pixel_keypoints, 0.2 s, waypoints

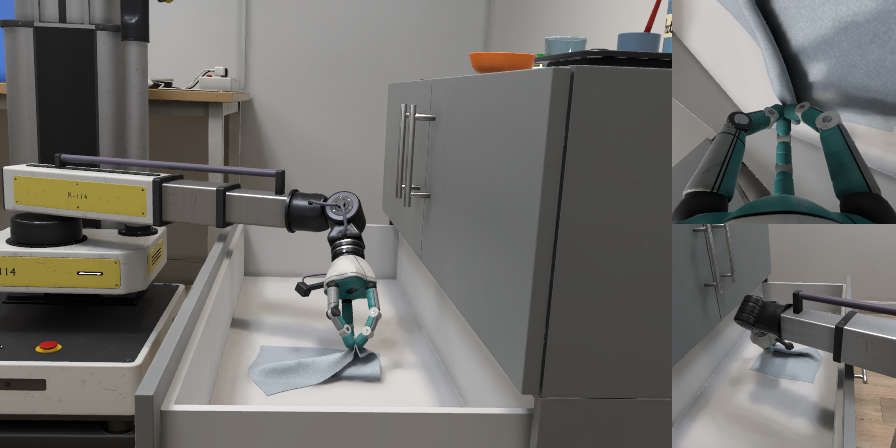R 29 193 1135, 5 85 -53, 78 30 55, 0, tips 0 -7 146, 7 4 146, -7 4 146. Camera 765, 4 -98 -19

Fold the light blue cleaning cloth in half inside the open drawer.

R522582530517680542538683557t500524484i471484476m529483476
